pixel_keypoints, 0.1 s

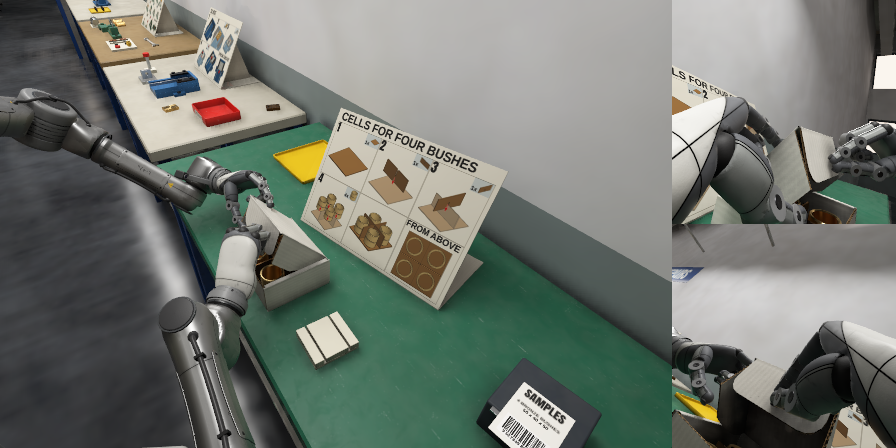R -155 27 729, 19 -23 95, 9 -96 -25, 0, tips 18 49 134, 17 59 136, 7 47 72, -11 44 63. L -175 -22 813, 39 81 -44, -78 55 32, 45, tips 12 -10 134, 17 -94 136, 7 -47 81, -11 -43 71. Base. Camera 624, 0 -78 -63

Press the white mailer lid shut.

R390550499t501511496i503484494m500500497r500500498 L409412496409488507428472503t500500500i499502500m500500500r500500500 B500500500
